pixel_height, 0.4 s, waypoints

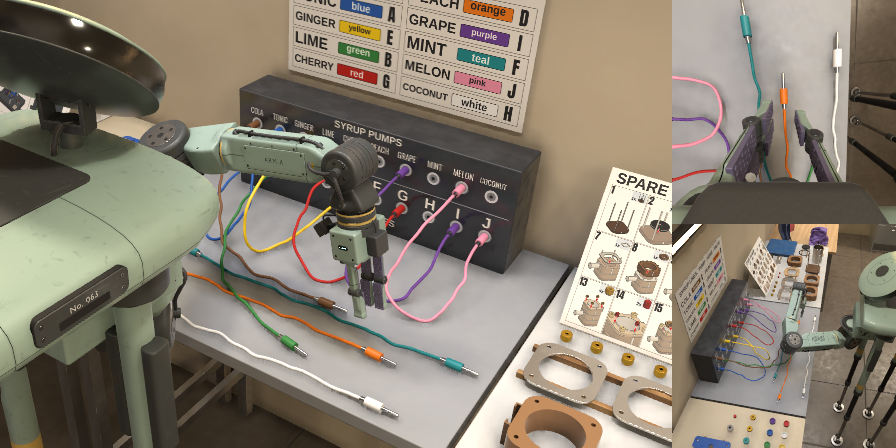R 88 814 1077, 17 98 -13, -61 0 -79, 28. Base. Camera 923, 2 52 85, 100 -4 0

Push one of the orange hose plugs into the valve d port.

R368333046500500499500
